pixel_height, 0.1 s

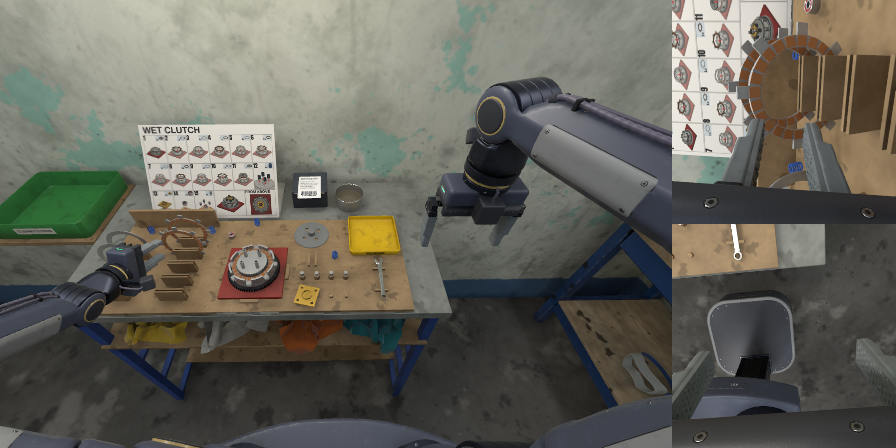R 212 385 340, 0 100 0, 100 0 1, 110. L -454 597 484, 13 41 90, -6 91 -40, 30. Base. Camera 722, 0 72 70, 100 0 0

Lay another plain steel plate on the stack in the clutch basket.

L128253125527492498498 B500500500
